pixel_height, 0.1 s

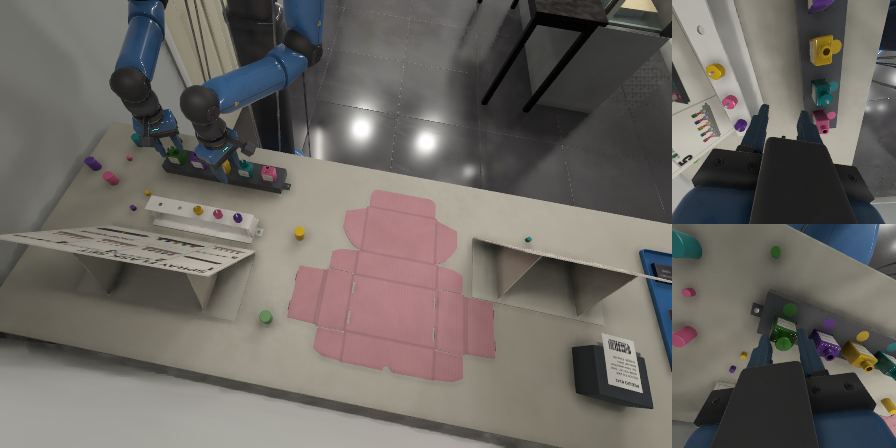R -439 740 592, -1 100 0, 94 1 35, 38. L -246 689 485, 0 100 0, 51 0 86, 42. Base. Camera 827, 5 90 44, 100 -6 0

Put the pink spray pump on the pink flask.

R171148087 L222183132500450500500 B500500500
